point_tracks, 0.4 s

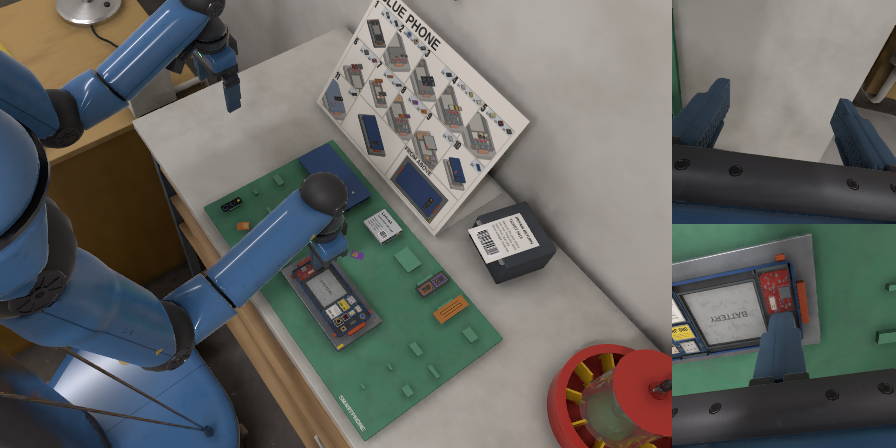R -31 69 1147, -5 50 86, -57 -72 39, 0. L -235 -272 1228, -5 49 87, -63 -69 36, 94. Base. Camera 1069, 6 -50 -86
0: (320.6, 227.8, 1.044)
1: (321.6, 263.5, 1.144)
2: (315.6, 255.6, 1.151)
10: (210.1, 42.9, 1.124)
11: (202.4, 70.5, 1.249)
12: (233.9, 105.2, 1.208)
base: (0.000, 0.000, 0.000)

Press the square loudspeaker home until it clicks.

0: (321.8, 225.8, 1.037)
1: (328.1, 270.3, 1.129)
2: (310.2, 246.2, 1.152)
10: (211.0, 42.9, 1.125)
11: (203.1, 70.5, 1.250)
12: (234.6, 105.3, 1.209)
